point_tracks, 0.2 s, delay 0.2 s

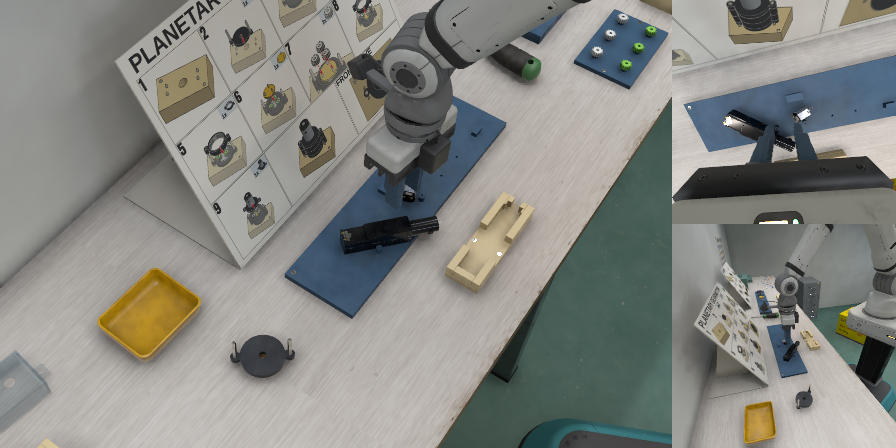R 84 -44 1141, -3 59 81, 67 -59 45, 27. Base. Camera 955, 3 -59 -81
0: (412.3, 122.0, 1.044)
1: (390.4, 198.6, 1.130)
2: (414.9, 176.8, 1.151)
base: (0.000, 0.000, 0.000)

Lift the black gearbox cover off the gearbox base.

0: (415.6, 115.7, 1.052)
1: (386.1, 189.6, 1.140)
2: (425.1, 172.4, 1.158)
